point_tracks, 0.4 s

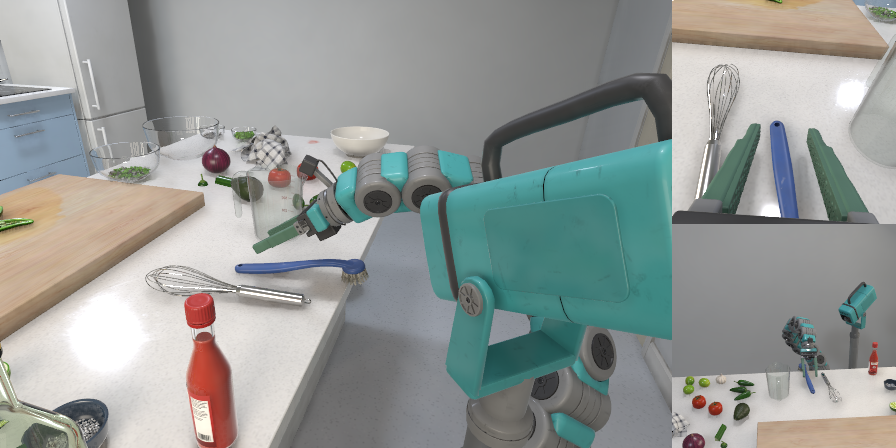R -122 28 773, -81 38 45, 30 -39 87, 50. Camera 1332, 2 -91 -42
0: (319.9, 212.3, 0.720)
1: (258.4, 247.1, 0.743)
2: (275.3, 230.6, 0.804)

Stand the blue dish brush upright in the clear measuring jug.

0: (319.0, 211.7, 0.722)
1: (258.8, 249.0, 0.744)
2: (274.7, 232.1, 0.805)
